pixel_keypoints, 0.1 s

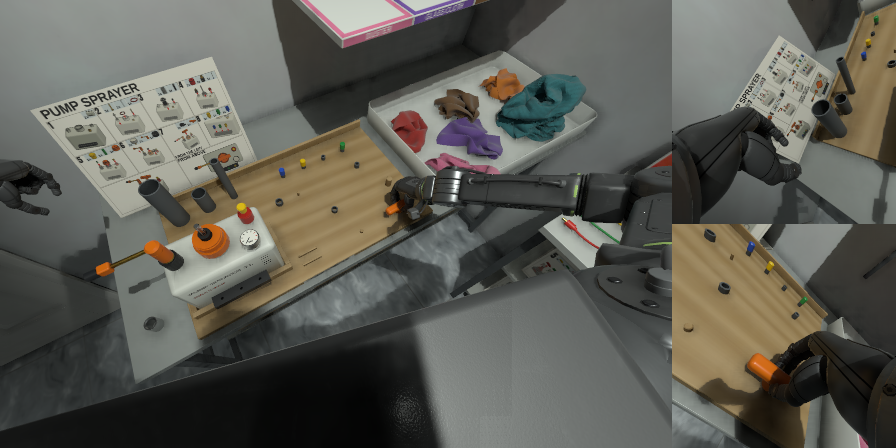R 175 -54 742, 0 49 87, -49 -76 42, 16, tips 13 24 104, 21 53 105, 6 54 105, -8 34 52, -18 33 47. L -517 -42 488, 0 48 88, -5 87 -48, 16, tips 13 -19 105, 13 -60 105, 5 -36 62, -8 -34 55, -18 -32 50. Base. Head -15 61. Camera 681, 0 -48 -88

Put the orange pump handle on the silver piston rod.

R575419471567467479562459471t502525490i497485494m499487494r500500499l501500499 L140392499t501501500i500500500m500500500r500500500l500500500 B500500500
